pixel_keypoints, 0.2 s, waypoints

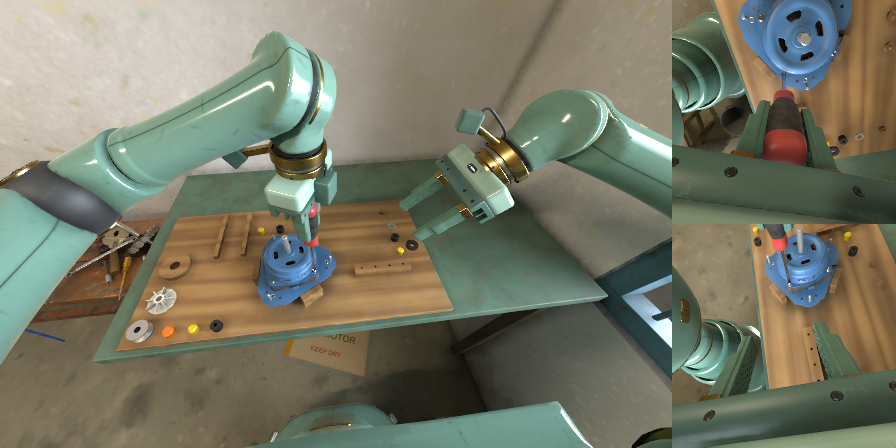R 131 -11 375, -70 53 47, -12 -75 66, 58. L -46 4 381, 0 65 76, 34 -71 62, 29. Base. Camera 523, 0 -66 -75

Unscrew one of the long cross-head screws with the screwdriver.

R649420500585516500569465500 L465419516475499489470512536 B500500500
